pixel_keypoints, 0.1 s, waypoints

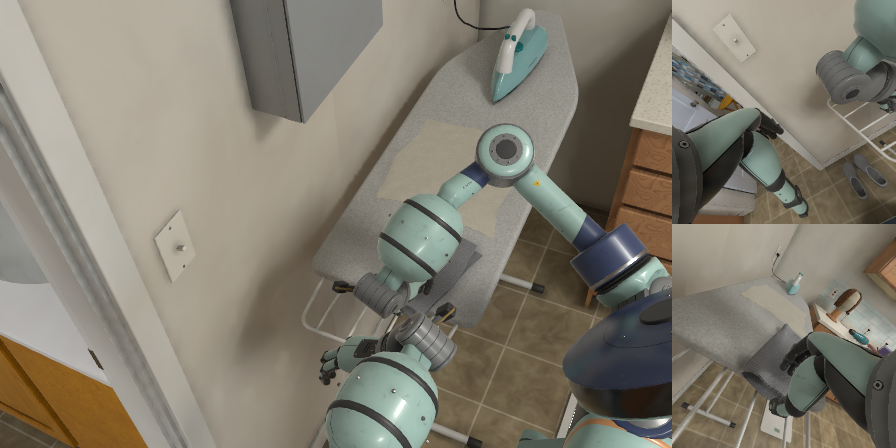R 139 146 1454, 15 56 81, 50 -75 43, 45, tips 15 16 124, 21 77 125, 4 77 125, -13 77 121. L 50 247 1175, 8 67 74, 89 29 -36, 96, tips 15 12 123, 21 -106 124, 4 -106 125, -13 -107 122. Camera 2097, -8 -67 -74

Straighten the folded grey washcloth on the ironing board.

R560560489556634485572590490t500500500i500500500m500500500r500499501 L526668500
